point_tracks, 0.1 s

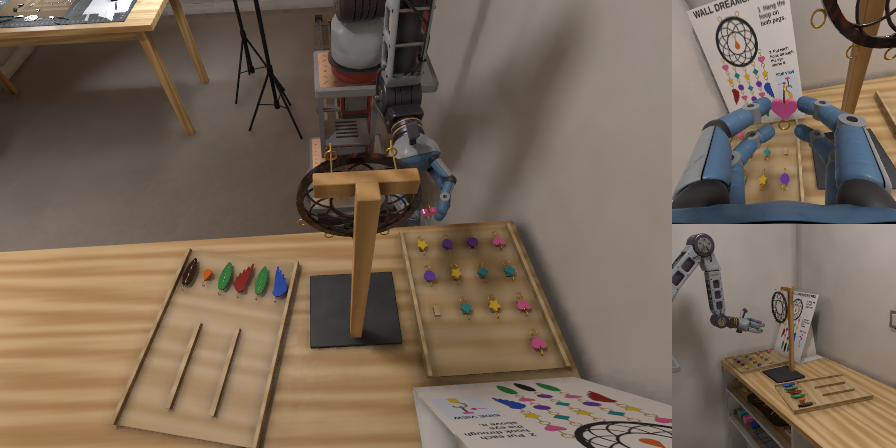R 162 -20 589, 15 94 -30, -97 20 13, 27, tips 19 -21 147, 18 22 147, -18 20 146, -18 -19 146. Base. Camera 1551, -2 -56 -83
0: (411.7, 152.2, 0.626)
1: (440.1, 208.9, 0.586)
2: (413.4, 214.2, 0.592)
3: (0.019, -0.021, 0.147)
4: (0.018, 0.022, 0.147)
5: (-0.018, 0.020, 0.146)
6: (-0.018, -0.019, 0.146)
base: (0.000, 0.000, 0.000)

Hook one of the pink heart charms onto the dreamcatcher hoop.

0: (405.7, 149.7, 0.623)
1: (433.1, 203.1, 0.568)
2: (407.5, 209.0, 0.577)
3: (0.019, -0.020, 0.147)
4: (0.018, 0.021, 0.146)
